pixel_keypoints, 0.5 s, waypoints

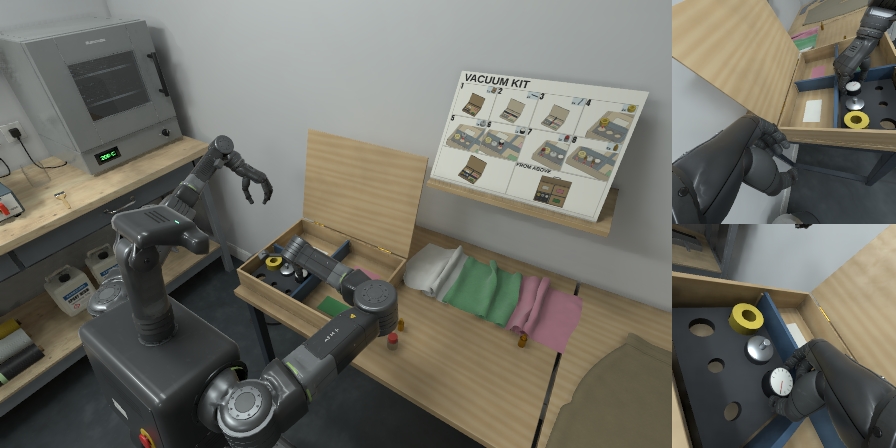R -109 167 1219, 6 79 61, 1 -61 79, 24, tips 16 20 124, 15 71 126, 6 45 63, -10 43 56, -22 42 51. L -283 -85 1342, 5 89 45, -100 3 4, 31, tips 15 -23 124, 21 -70 125, 4 -70 125, -12 -70 121, -27 -72 109. Base. Camera 903, -6 -80 -60

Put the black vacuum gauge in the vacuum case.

R462534501466579506467570496t501518496i502482496m500500500r500500501l500500500 L417416500414464500430463500t500501500i500500500m500500500r500500500l500500500
